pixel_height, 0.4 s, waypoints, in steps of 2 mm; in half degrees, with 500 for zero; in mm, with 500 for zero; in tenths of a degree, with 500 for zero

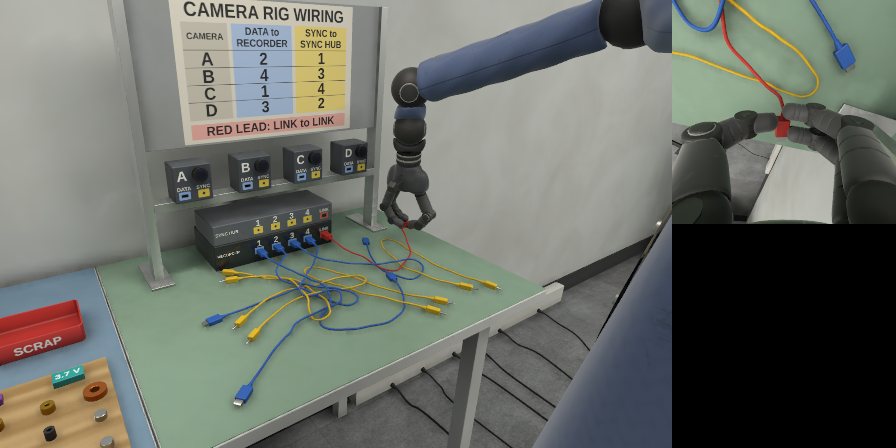R 194 444 1084, 6 99 14, -76 -4 65, 7, tips 0 -19 159, 15 7 160, -15 15 159. Base. Camera 1296, 1 38 93, 100 -2 0

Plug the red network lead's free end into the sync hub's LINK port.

R382219439503437504493t500517489i500486492m500488494 B500500500
